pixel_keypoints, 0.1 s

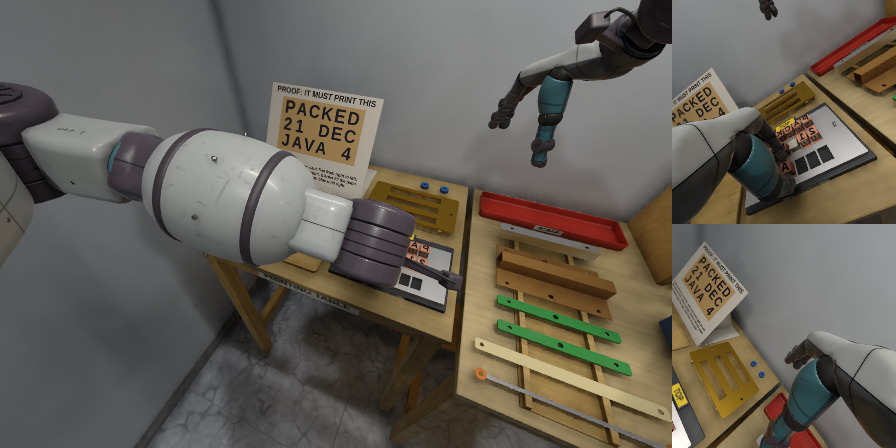R 343 -164 490, 0 70 72, -5 -71 70, 119, tips 21 -14 152, 30 130 154, 6 130 154. L 99 84 532, 1 65 76, -31 73 -61, 15, tips 21 -33 153, 23 -83 155, 9 -55 93. Base. Head -3 46. Camera 491, 0 -70 -72

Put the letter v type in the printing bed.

Rt500500500i500500500m500500500 L557499489545569486549544494t500500500i500500500m500500500 B500500500
